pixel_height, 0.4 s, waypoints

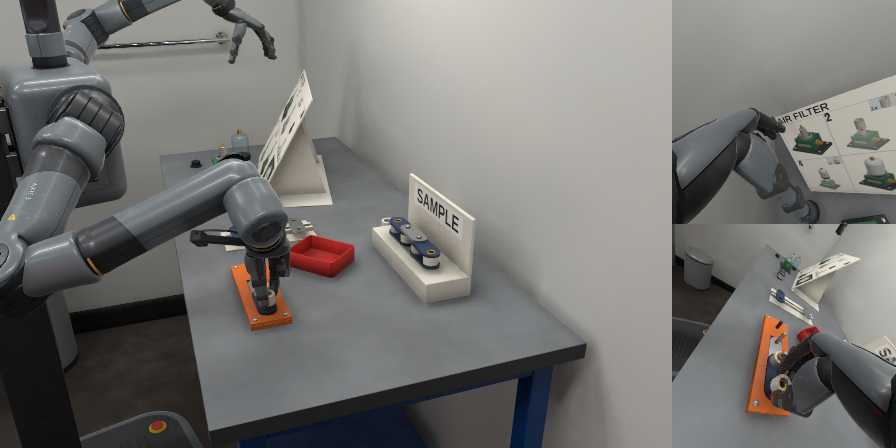R -130 512 885, 0 100 2, 4 -2 100, 21, tips 16 28 123, 25 65 125, 6 65 124, -14 43 57. L -234 238 1696, 1 100 0, -85 1 -53, 96, tips 17 13 122, 29 -106 123, 6 -107 125, -18 -107 121. Base. Camera 560, -1 40 92, 100 2 0

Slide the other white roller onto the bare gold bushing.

R265298036500500500484t502512497i500494498m500494498r500499500 L251056321 B500500500
